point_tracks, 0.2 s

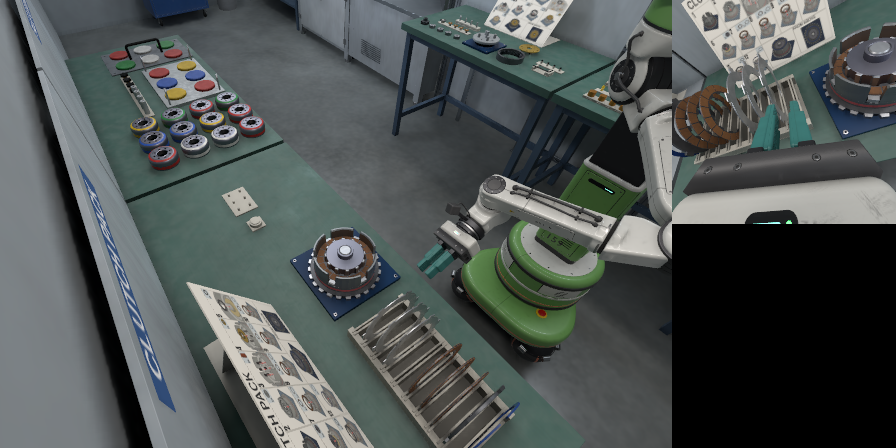R 218 108 845, -73 68 1, -47 -51 72, 18. Base. Camera 1721, 1 -66 -75
0: (462.7, 233.9, 0.844)
1: (431.2, 272.9, 0.832)
2: (420.8, 263.2, 0.859)
base: (0.000, 0.000, 0.000)

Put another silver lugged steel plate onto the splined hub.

0: (462.8, 243.3, 0.832)
1: (431.6, 283.9, 0.825)
2: (420.3, 272.9, 0.848)
